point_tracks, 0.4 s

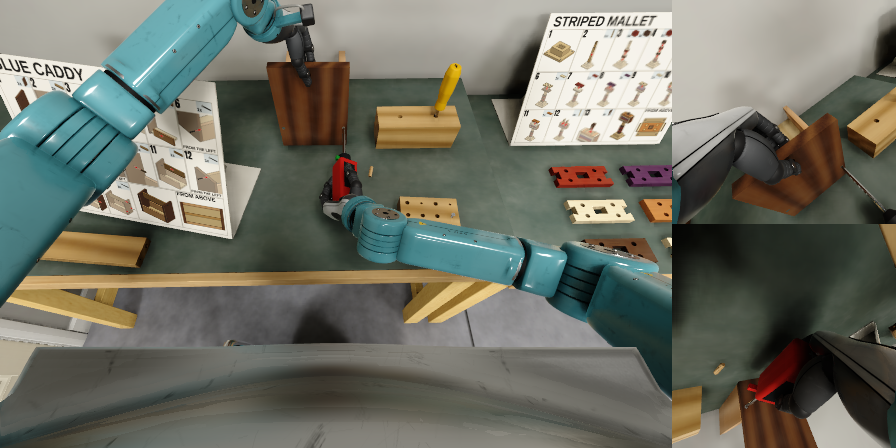R 17 -98 623, 7 -82 58, -71 37 60, 33, tips 1 24 122, 24 69 125, 8 75 126. L -56 -302 585, 26 49 83, -10 87 -48, 11, tips 16 -29 125, 21 -55 124, 4 -54 123. Base. Head 0 62. Camera 1364, 0 -47 -88
0: (340.0, 222.7, 0.554)
1: (352.4, 171.0, 0.608)
2: (334.4, 182.4, 0.639)
3: (0.001, 0.024, 0.122)
4: (0.024, 0.069, 0.125)
5: (0.008, 0.075, 0.126)
10: (282.5, 5.7, 0.485)
11: (305.8, 77.0, 0.578)
12: (308.1, 67.4, 0.592)
13: (0.016, -0.029, 0.125)
14: (0.021, -0.055, 0.124)
15: (0.004, -0.054, 0.123)
base: (0.000, 0.000, 0.000)
head: (0.000, 1.084)

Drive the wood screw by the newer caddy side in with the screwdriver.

0: (340.7, 216.5, 0.558)
1: (350.3, 167.3, 0.615)
2: (337.8, 175.4, 0.637)
3: (0.015, 0.067, 0.103)
4: (0.020, 0.041, 0.113)
5: (0.006, 0.056, 0.120)
10: (282.3, 5.7, 0.486)
11: (305.8, 75.2, 0.582)
12: (307.4, 68.8, 0.591)
13: (0.015, -0.077, 0.099)
14: (0.018, -0.025, 0.105)
15: (0.004, -0.046, 0.118)
